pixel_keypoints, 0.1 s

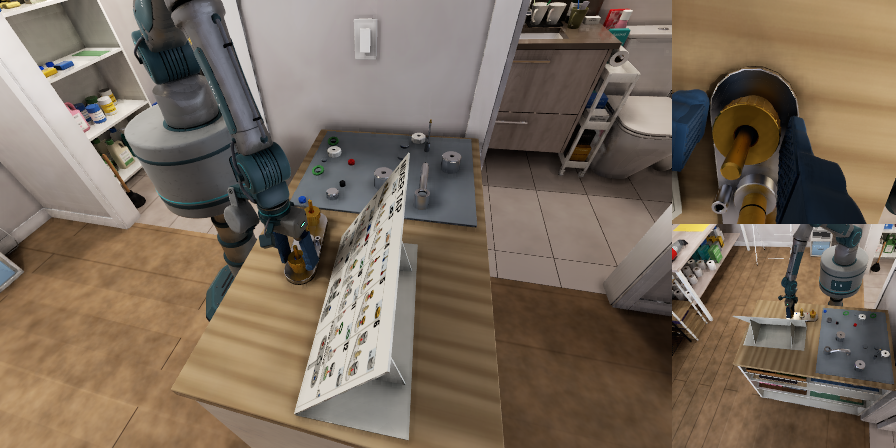R -112 74 749, 7 71 70, -91 -25 34, 54. Base. Camera 615, -8 -71 -70

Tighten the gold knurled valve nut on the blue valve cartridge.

R440493496465552502436545491
